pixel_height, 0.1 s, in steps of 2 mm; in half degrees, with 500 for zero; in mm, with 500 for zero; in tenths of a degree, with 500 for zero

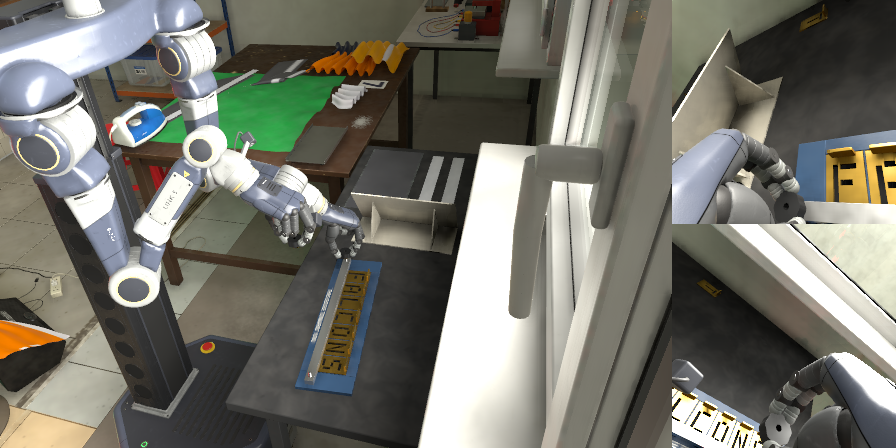R -124 611 837, 12 99 -3, 95 -12 -27, 21, tips 16 27 124, 24 63 126, 7 63 125, -10 43 56, -22 42 51. L -34 808 1038, 1 100 -1, -95 0 -31, 20, tips 15 -27 124, 23 -60 125, 6 -63 126, -10 -43 56, -22 -42 51. Base. Camera 1579, -4 57 82, 100 7 0

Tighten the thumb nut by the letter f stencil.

R294236484500500500485t501512497i499494498m500496498r500500500l501500500 L346250385500500500485t501489497i499504499m500505498r500500500l501500500 B500500500
